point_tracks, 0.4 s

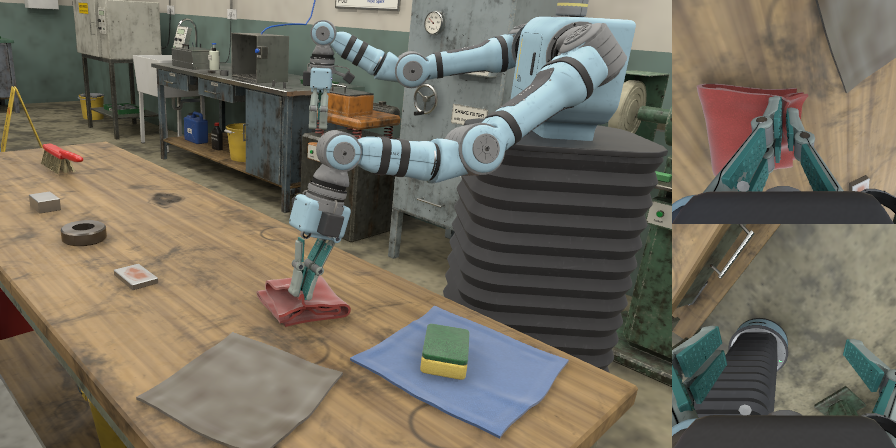R -43 -264 1537, -5 94 34, 4 -34 94, 120. L -59 102 960, -27 95 15, -81 -15 -56, 4. Camera 484, 5 -94 -34
0: (320.6, 77.1, 1.497)
1: (316.7, 128.3, 1.471)
2: (320.3, 119.0, 1.603)
10: (318.9, 215.8, 0.943)
11: (293.1, 284.2, 0.953)
12: (305.3, 285.5, 0.967)

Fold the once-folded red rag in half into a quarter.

0: (320.5, 77.1, 1.496)
1: (316.7, 128.4, 1.471)
2: (320.2, 119.0, 1.603)
10: (317.2, 223.0, 0.946)
11: (291.1, 290.6, 0.958)
12: (302.2, 291.9, 0.970)
